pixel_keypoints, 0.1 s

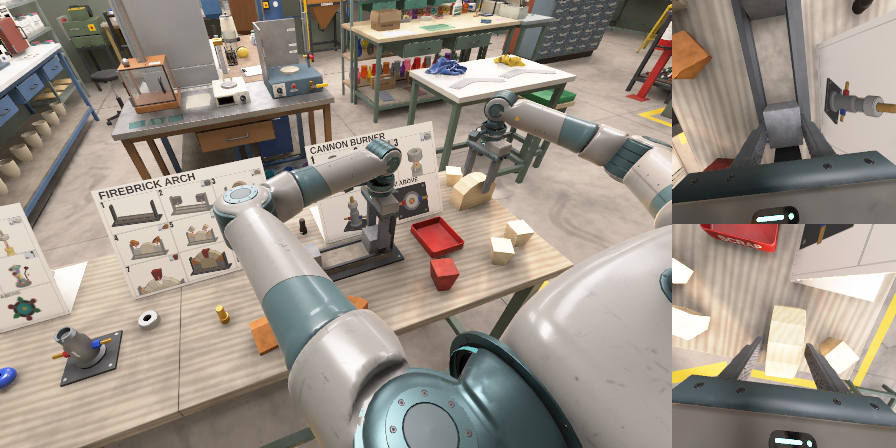R 471 -140 1031, 4 74 68, -40 -61 68, 78. L 116 36 882, 4 73 68, -33 -63 70, 56. Base. Camera 693, -4 -74 -68

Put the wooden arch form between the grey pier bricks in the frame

R648389500 L541470500534507496544530504 B500500500
